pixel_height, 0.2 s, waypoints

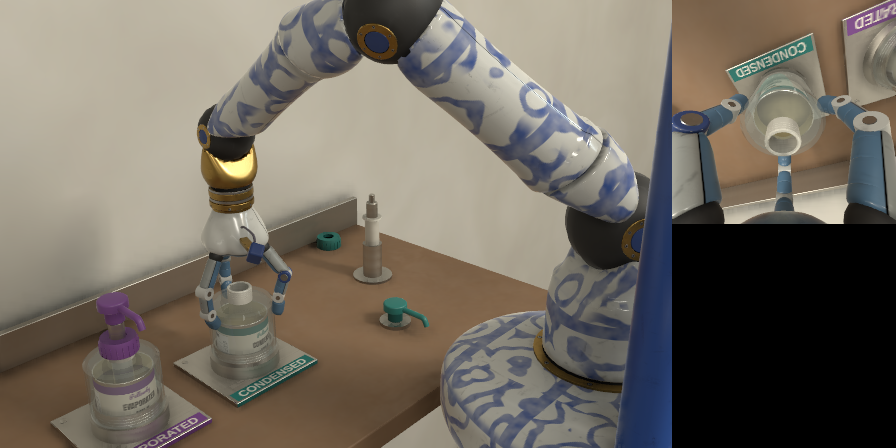R -150 515 963, -1 100 0, -100 -1 9, 87, tips 0 -53 147, 43 25 147, -44 26 146. Base. Camera 615, -1 38 92, 100 3 0

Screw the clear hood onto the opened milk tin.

R240304099499553499486t500514499i473486494m527484494 B500500500
